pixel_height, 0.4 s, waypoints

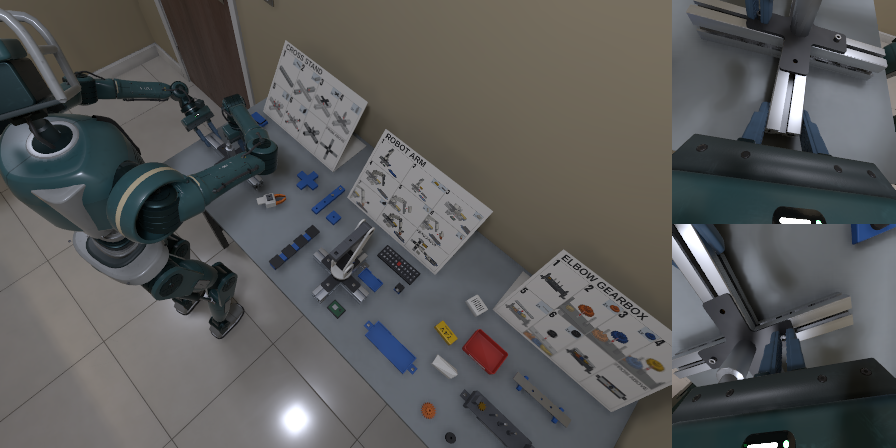R -289 1101 884, -1 100 0, 79 1 61, 8. L -422 1135 934, 52 68 -52, -71 0 -71, 40. Base. Camera 1158, 5 89 45, 100 -5 0

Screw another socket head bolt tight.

R243145058499614500492 L212140024500500500488 B500500500
